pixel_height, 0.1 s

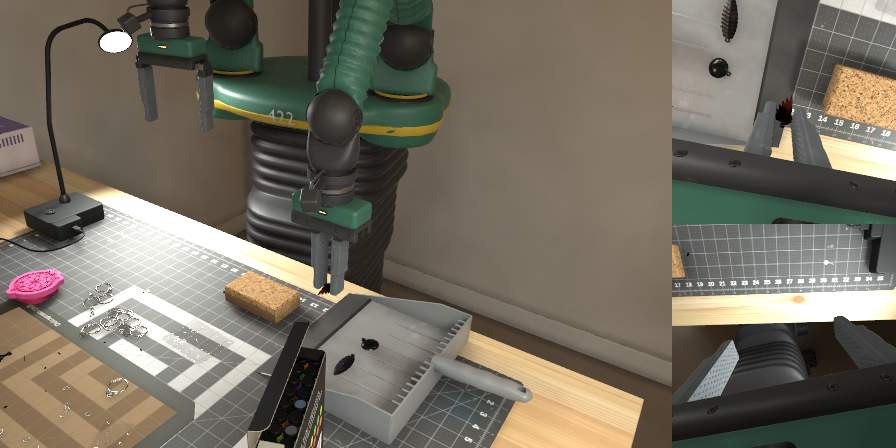R -274 308 997, 0 100 0, -92 0 39, 110. L 6 479 735, 0 100 0, -83 0 55, 20. Base. Camera 550, 2 46 89, 100 -4 0

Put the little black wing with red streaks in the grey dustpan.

R178118241500500500500 L357289065500500500498
